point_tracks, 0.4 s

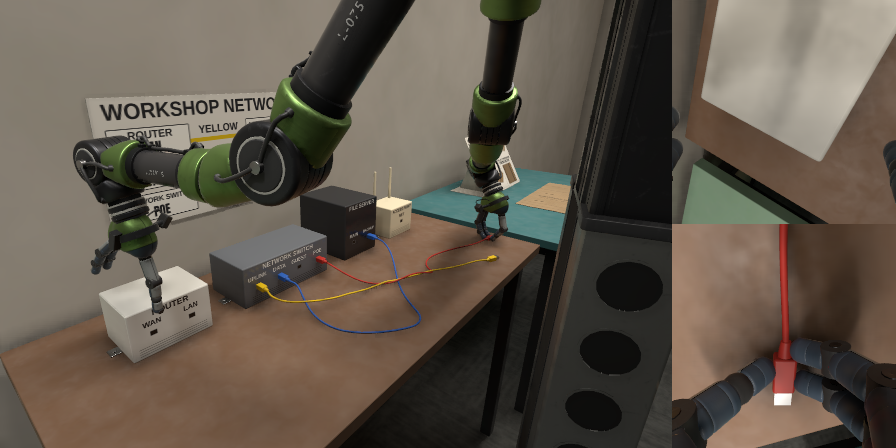R 511 39 1332, 1 91 41, -58 -33 75, 9, tips 0 -14 144, 12 13 146, -12 13 146. L -384 113 742, -31 83 47, 84 47 -27, 126, tips 0 75 145, 12 -74 147, -12 -74 147. Base. Camera 514, 0 -94 -35
0: (493.9, 200.8, 1.283)
1: (492.3, 236.1, 1.321)
2: (484.6, 233.1, 1.343)
3: (0.000, -0.014, 0.144)
4: (0.012, 0.013, 0.146)
5: (-0.012, 0.013, 0.146)
10: (132.7, 230.8, 0.686)
11: (156.4, 304.4, 0.722)
12: (101.2, 264.4, 0.762)
13: (0.000, 0.075, 0.145)
14: (0.012, -0.074, 0.147)
15: (-0.012, -0.074, 0.147)
base: (0.000, 0.000, 0.000)

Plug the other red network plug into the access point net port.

0: (493.0, 194.6, 1.278)
1: (490.1, 229.7, 1.320)
2: (484.7, 227.8, 1.334)
3: (0.000, -0.009, 0.143)
4: (0.012, 0.008, 0.144)
5: (-0.012, 0.009, 0.145)
10: (132.5, 230.9, 0.686)
11: (156.5, 304.4, 0.722)
12: (101.1, 264.4, 0.762)
